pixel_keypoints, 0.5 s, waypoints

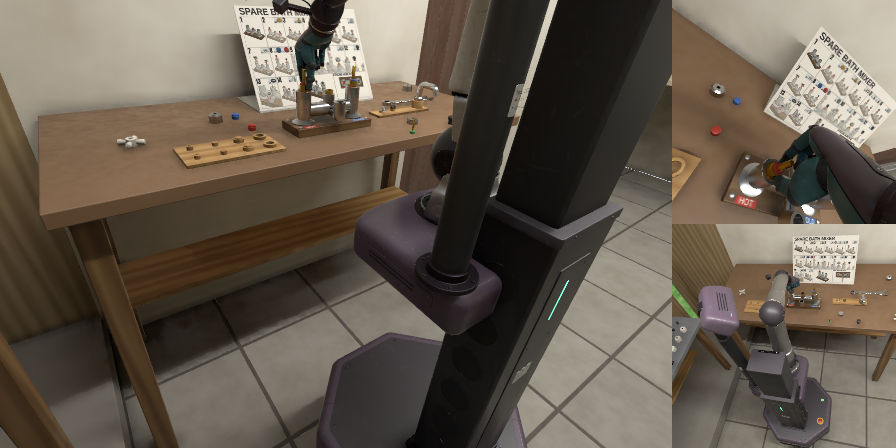R -73 -344 902, -4 84 53, -41 -50 76, 3, tips 13 34 123, 16 59 125, 7 45 70, -10 41 62, -22 41 56. Base. Camera 1151, 5 -84 -53

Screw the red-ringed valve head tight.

R469207498470291494466287502t504493500i499506500m500500501r500500500l500500500 B500501501
